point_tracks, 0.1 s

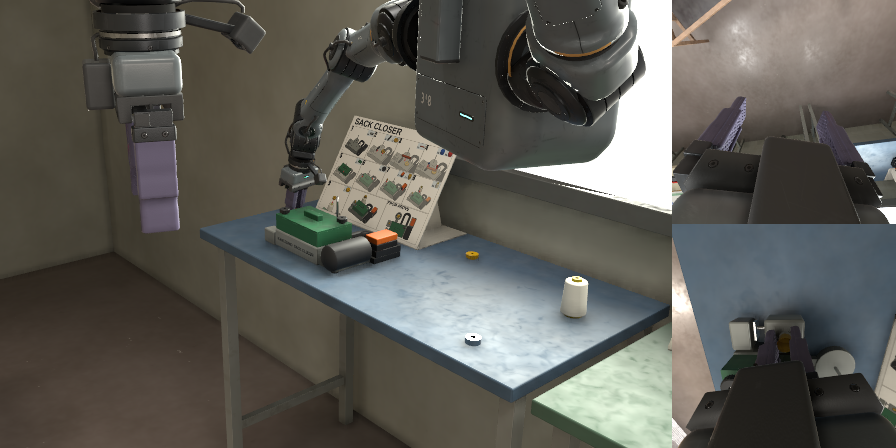R -113 -39 2063, -17 87 47, 66 -25 71, 18. L -153 -23 650, -1 94 33, -31 -32 90, 94. Base. Camera 1550, 1 -94 -33
0: (299.3, 167.6, 2.008)
1: (287.5, 210.0, 2.050)
2: (297.7, 206.6, 2.077)
10: (141.0, 50.3, 0.610)
11: (146.1, 177.7, 0.702)
12: (159.3, 217.2, 0.599)
base: (0.000, 0.000, 0.000)

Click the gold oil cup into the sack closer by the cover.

0: (299.0, 167.2, 2.007)
1: (285.9, 210.4, 2.044)
2: (299.2, 205.9, 2.080)
10: (141.2, 50.3, 0.610)
11: (146.3, 177.8, 0.701)
12: (159.5, 217.2, 0.599)
